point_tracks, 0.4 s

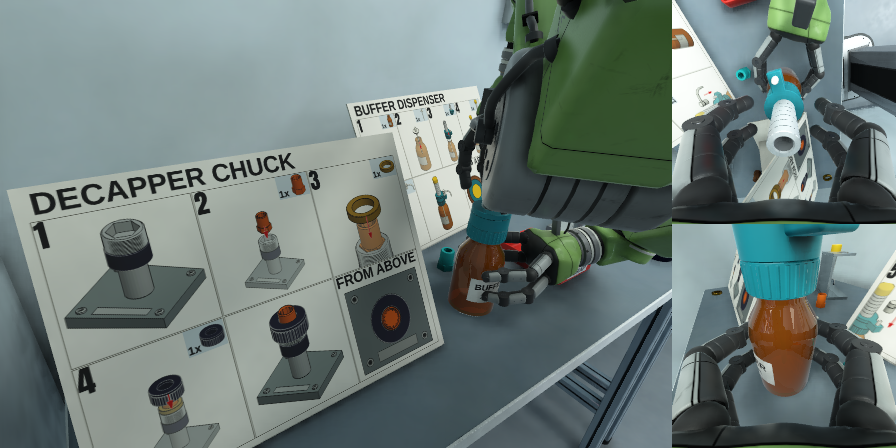R 219 71 607, -98 22 -4, -14 -46 88, 61, tips 18 -39 147, 18 38 146, -18 38 146, -18 -39 145. L 220 -47 544, -4 88 47, 32 45 -83, 67, tips 18 41 146, 18 -42 146, -18 -41 146, -18 41 146. Base. Camera 402, 3 -89 -46
0: (551.6, 252.1, 0.612)
1: (490.2, 285.1, 0.571)
2: (465.9, 255.3, 0.642)
3: (0.018, -0.039, 0.147)
4: (0.018, 0.038, 0.146)
5: (-0.018, 0.038, 0.146)
6: (-0.018, -0.039, 0.145)
10: (516.8, 99.3, 0.488)
11: (517.0, 201.9, 0.507)
12: (475.5, 177.8, 0.580)
13: (0.018, 0.041, 0.146)
14: (0.018, -0.042, 0.146)
15: (-0.018, -0.041, 0.146)
16: (-0.018, 0.041, 0.146)
base: (0.000, 0.000, 0.000)

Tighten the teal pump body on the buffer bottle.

0: (551.5, 252.2, 0.612)
1: (487.7, 282.3, 0.578)
2: (467.8, 257.8, 0.636)
3: (0.017, -0.014, 0.141)
4: (0.019, 0.000, 0.134)
5: (-0.017, 0.000, 0.135)
6: (-0.017, -0.001, 0.133)
10: (510.3, 124.5, 0.502)
11: (514.7, 222.7, 0.523)
12: (467.5, 198.0, 0.591)
13: (0.018, 0.042, 0.146)
14: (0.018, -0.041, 0.146)
16: (-0.018, 0.042, 0.146)
